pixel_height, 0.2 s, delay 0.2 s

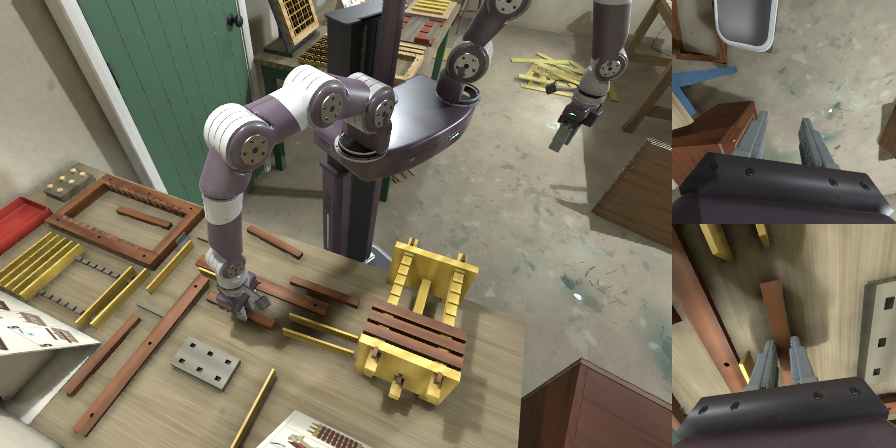R -219 818 422, -1 100 0, -41 0 -91, 20. L 642 570 817, 0 100 0, 77 0 64, 44. Base. Camera 845, 1 75 66, 100 -2 0

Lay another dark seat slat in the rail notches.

R244302069500500500480 L559142275500500500500
